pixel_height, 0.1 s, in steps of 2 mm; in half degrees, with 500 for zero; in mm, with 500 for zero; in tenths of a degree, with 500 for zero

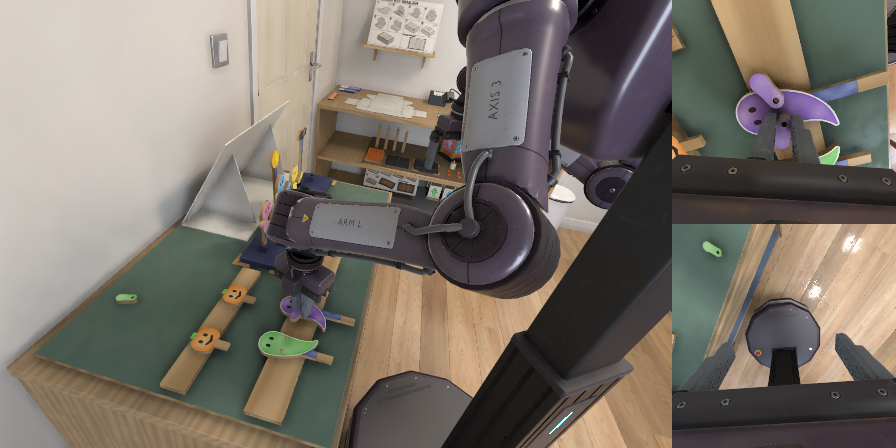R 337 344 826, 0 100 0, 94 0 33, 110. L -11 546 472, 0 100 0, 81 0 -59, 16. Base. Camera 1383, 6 57 82, 99 -11 0

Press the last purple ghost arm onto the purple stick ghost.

R447162520500500500500 L300308418500500500485 B500500500
